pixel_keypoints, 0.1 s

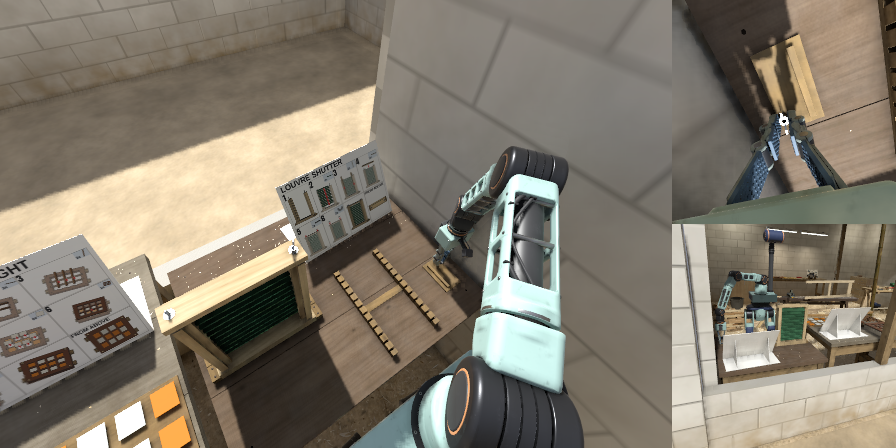R 373 125 1069, -1 61 80, -89 35 -28, 14. Base. Camera 948, 1 -61 -79

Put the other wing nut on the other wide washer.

R614519489606546489602549492 B500500500
